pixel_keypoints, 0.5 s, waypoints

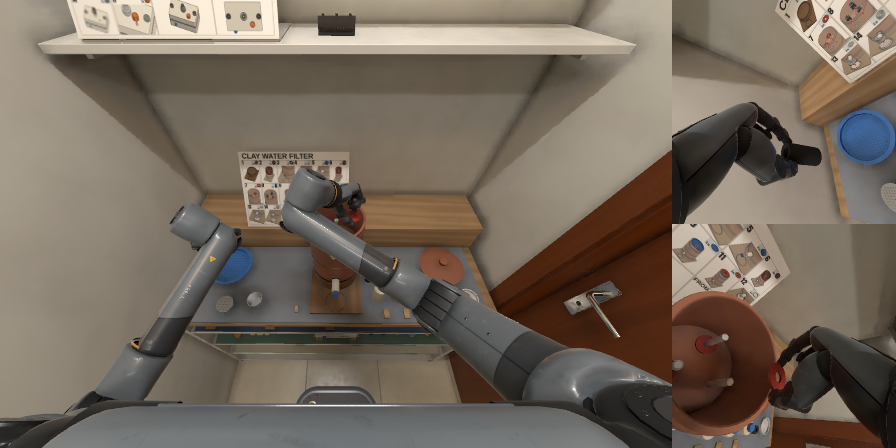R 52 -29 647, 44 64 63, 35 -77 53, 23, tips 16 18 124, 26 70 125, 6 44 68, -13 42 60. L -412 44 651, -44 64 62, 41 76 -50, 13, tips 17 -25 124, 25 -63 125, 6 -45 63, -14 -43 56. Base. Head 0 50. Camera 876, 0 -64 -77

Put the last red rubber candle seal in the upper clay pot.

R495456560512503560515493546t500505500i499495499m500500499r500500500 L364468475361517483360508473t502490498i499509497m500501500r500501500 B500500500 E501500
